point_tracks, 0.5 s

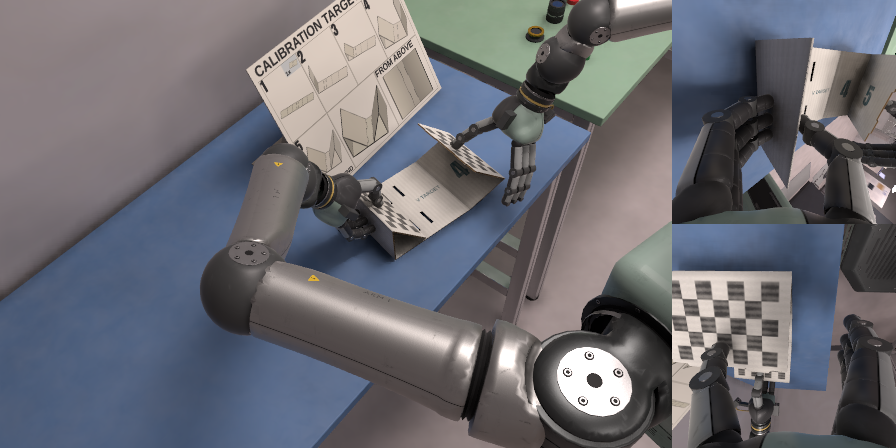R 273 -101 1243, -38 70 60, 60 68 -42, 126, tips 0 -76 145, 23 74 147, 0 74 147, -23 74 147. L 59 -23 1241, 54 20 82, 61 -76 -22, 24, tips 0 22 145, 23 -20 147, 0 -20 147, -23 -20 147. Base. Camera 1020, -6 -63 -78
0: (521.2, 114.4, 1.171)
1: (458.0, 141.9, 1.274)
2: (513.9, 193.9, 1.213)
3: (0.000, -0.076, 0.145)
4: (0.023, 0.074, 0.147)
5: (0.000, 0.074, 0.147)
6: (-0.023, 0.074, 0.147)
10: (331.2, 195.4, 1.143)
11: (374.9, 201.1, 1.236)
12: (359.9, 219.7, 1.246)
13: (0.000, 0.022, 0.145)
14: (0.023, -0.020, 0.147)
15: (0.000, -0.020, 0.147)
16: (-0.023, -0.020, 0.147)
base: (0.000, 0.000, 0.000)

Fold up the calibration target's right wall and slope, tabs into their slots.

0: (522.4, 99.5, 1.237)
1: (459.3, 143.1, 1.286)
2: (520.0, 163.0, 1.320)
3: (0.000, -0.064, 0.145)
4: (0.023, 0.064, 0.147)
5: (0.000, 0.063, 0.147)
6: (-0.023, 0.064, 0.147)
10: (332.1, 196.7, 1.146)
11: (373.4, 205.4, 1.241)
12: (363.6, 217.7, 1.247)
13: (0.000, -0.005, 0.133)
14: (0.023, -0.008, 0.143)
15: (0.000, -0.006, 0.142)
16: (-0.023, -0.004, 0.141)
